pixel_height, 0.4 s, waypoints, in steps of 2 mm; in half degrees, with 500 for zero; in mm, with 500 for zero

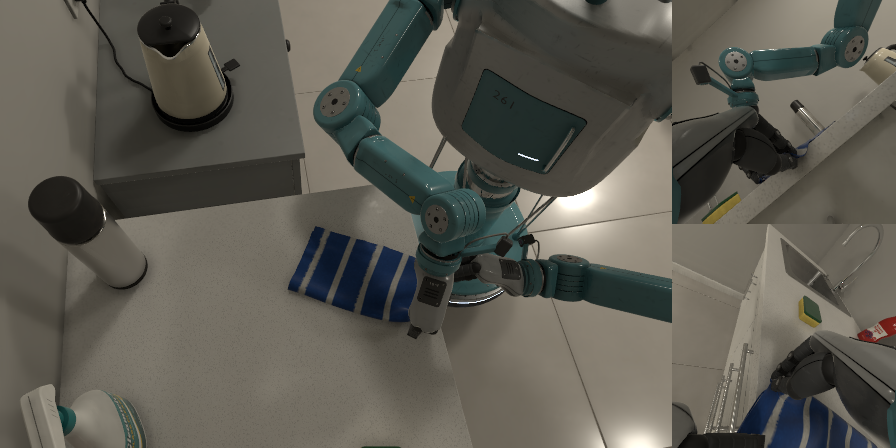R 171 821 217, 7 100 4, -35 6 -94, 0, tips 15 40 125, 22 51 126, 3 50 125. L 201 833 296, -84 54 -4, 54 84 3, 0, tips 15 -38 125, 22 -50 126, 5 -50 125. Camera 1749, 2 90 43, 100 -3 0

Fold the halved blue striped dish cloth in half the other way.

R424319465499500499500t506540476i496472484m502487492 L436276458500500499500t506457475i496528484m500513493
